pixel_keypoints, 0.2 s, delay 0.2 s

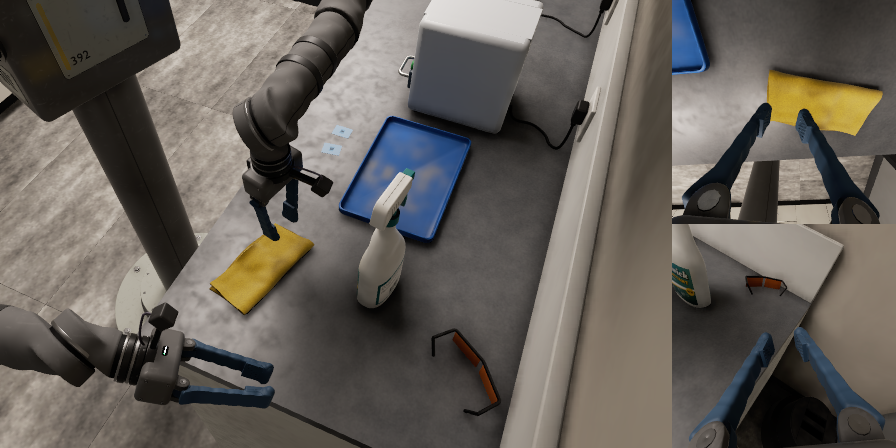R -105 225 745, 92 27 28, 13 46 -88, 30. L -102 -3 972, 0 58 81, -61 64 -46, 36. Camera 859, 1 -59 -81

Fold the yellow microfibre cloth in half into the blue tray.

R340712500425718500425757500 L440445516
